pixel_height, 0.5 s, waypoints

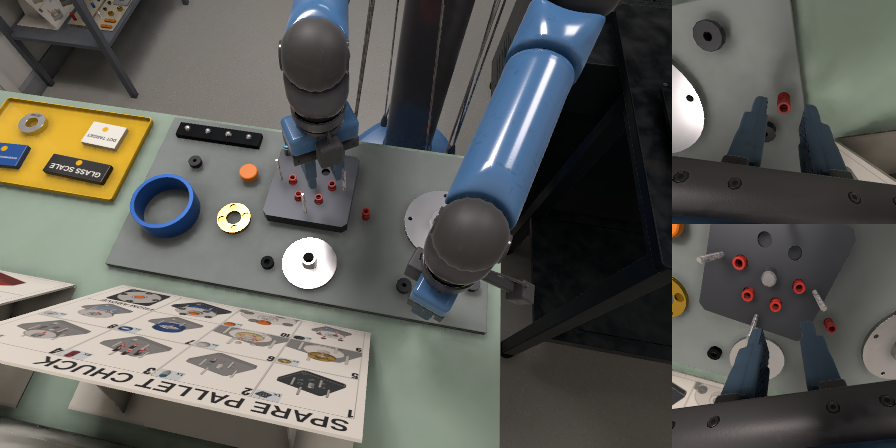R -27 534 365, 0 100 -1, 93 0 37, 32. L 130 600 182, 0 100 0, -53 0 -85, 32. Base. Camera 659, -1 89 46, 100 1 0

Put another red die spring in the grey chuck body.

R360193088500414500500 L427298059 B500500500
